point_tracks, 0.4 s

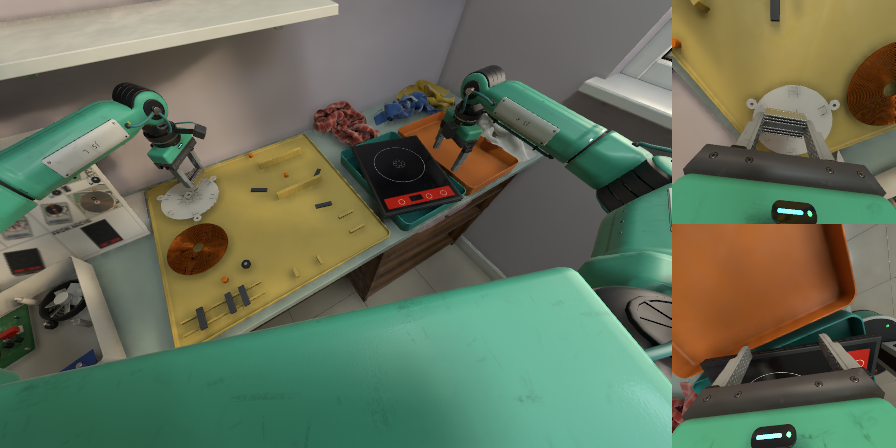R 349 -217 711, -1 55 83, 26 81 -53, 100. L -414 -141 651, 0 54 84, -15 83 -53, 57. Base. Camera 1359, 0 -55 -83
0: (463.3, 119.1, 0.611)
1: (435.5, 142.9, 0.743)
2: (455.4, 167.3, 0.679)
10: (166.7, 139.3, 0.550)
11: (185.9, 184.4, 0.630)
12: (198.9, 165.3, 0.672)
base: (0.000, 0.000, 0.000)

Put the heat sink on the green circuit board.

0: (463.2, 119.1, 0.611)
1: (435.5, 142.9, 0.743)
2: (455.3, 167.3, 0.679)
10: (117.5, 167.6, 0.490)
11: (144.5, 211.7, 0.573)
12: (163.3, 192.7, 0.608)
